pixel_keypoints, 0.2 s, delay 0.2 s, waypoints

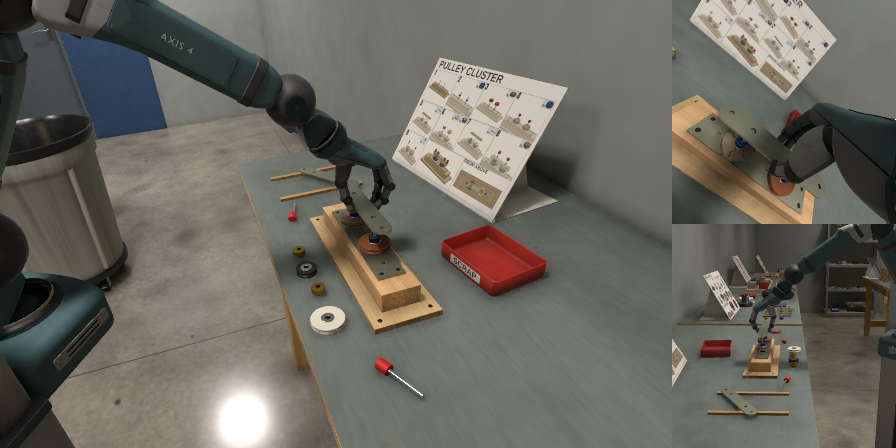R 49 -38 791, 7 85 53, 95 -22 24, 28, tips 16 26 124, 21 69 125, 5 69 125. Base. Camera 505, -7 -86 -51

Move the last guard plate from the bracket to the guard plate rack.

R523365493517463496534456492t501522493i499483495m500492497 B500500501
